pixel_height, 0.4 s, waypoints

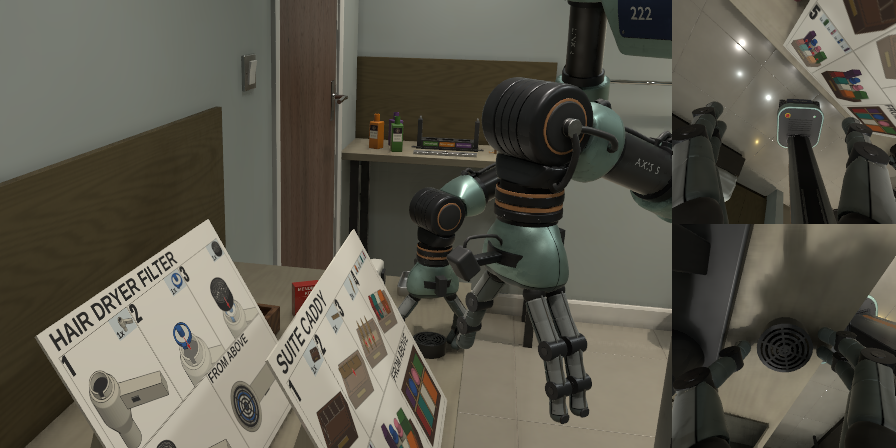R 171 561 1161, 0 100 0, 97 0 24, 74, tips 0 -46 145, 12 45 146, -12 45 146. L 174 329 630, 0 100 0, -45 0 89, 126, tips 0 75 145, 12 -74 147, -12 -74 147. Base. Camera 581, 0 29 96, 100 -2 0

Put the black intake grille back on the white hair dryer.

R428340020500500500484t500509500i500491500m500491500 L513365252500500500500 B500500500
